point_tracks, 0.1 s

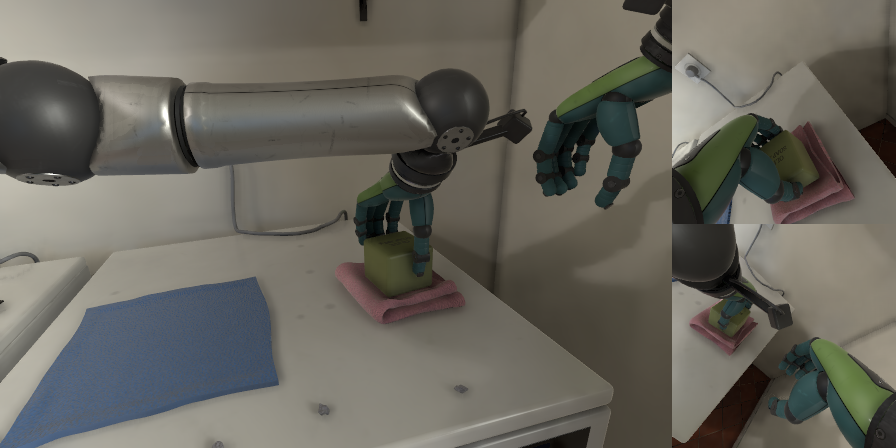R 265 -38 401, 5 94 33, -37 -29 88, 42, tips 15 18 124, 21 76 125, 4 75 125, -13 76 122, -27 78 109. L 92 39 502, 7 92 39, 34 35 -88, 65, tips 15 -7 124, 21 -87 125, 4 -87 125, -13 -86 121, -27 -86 109. Camera 269, -6 -94 -33
0: (597.3, 70.1, 0.361)
1: (606.0, 194.7, 0.374)
2: (551.6, 182.8, 0.429)
3: (0.015, 0.018, 0.124)
4: (0.021, 0.076, 0.125)
5: (0.004, 0.075, 0.125)
6: (-0.013, 0.076, 0.122)
7: (-0.027, 0.078, 0.109)
10: (401.8, 165.8, 0.455)
11: (418.8, 265.2, 0.465)
12: (387.8, 239.5, 0.539)
13: (0.015, -0.007, 0.124)
14: (0.021, -0.087, 0.125)
15: (0.004, -0.087, 0.125)
16: (-0.013, -0.086, 0.121)
17: (-0.027, -0.086, 0.109)

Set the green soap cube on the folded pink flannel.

0: (597.5, 70.1, 0.361)
1: (606.0, 194.7, 0.374)
2: (551.7, 182.8, 0.429)
7: (-0.028, 0.077, 0.109)
10: (407.1, 164.9, 0.453)
11: (420.8, 262.2, 0.469)
12: (394.6, 240.9, 0.531)
13: (0.014, -0.031, 0.121)
14: (0.021, -0.075, 0.124)
15: (0.004, -0.082, 0.125)
16: (-0.013, -0.082, 0.121)
17: (-0.027, -0.085, 0.109)
